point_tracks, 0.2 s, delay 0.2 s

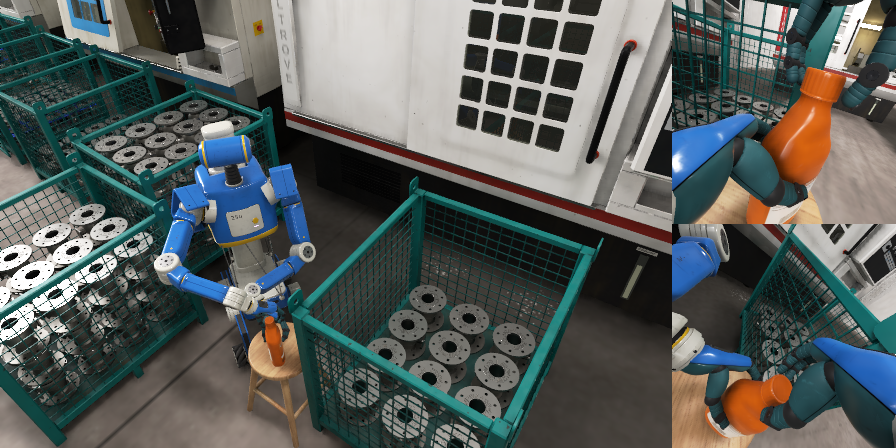R -260 388 1854, 7 77 63, 95 -24 19, 53, tips 15 13 125, 24 80 126, 7 80 126. L -256 476 1935, 2 96 -27, -100 4 5, 56, tips 15 -12 124, 21 -83 125, 4 -82 125. Base. Camera 2148, -6 -77 -63
0: (264.8, 300.4, 1.778)
1: (260.6, 323.1, 1.847)
2: (278.5, 318.0, 1.861)
3: (0.015, 0.013, 0.125)
4: (0.024, 0.080, 0.126)
5: (0.007, 0.080, 0.126)
10: (273.6, 308.5, 1.968)
11: (264.2, 338.0, 1.937)
12: (282.3, 337.5, 1.933)
13: (0.015, -0.012, 0.124)
14: (0.021, -0.083, 0.125)
15: (0.004, -0.082, 0.125)
base: (0.000, 0.000, 0.000)

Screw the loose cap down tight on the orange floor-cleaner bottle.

0: (265.0, 300.1, 1.779)
1: (261.1, 323.8, 1.844)
2: (278.3, 316.9, 1.866)
4: (0.024, 0.081, 0.126)
10: (273.7, 308.5, 1.968)
11: (266.0, 338.0, 1.937)
12: (280.5, 337.6, 1.934)
13: (0.017, -0.044, 0.117)
14: (0.021, -0.061, 0.122)
15: (0.004, -0.069, 0.122)
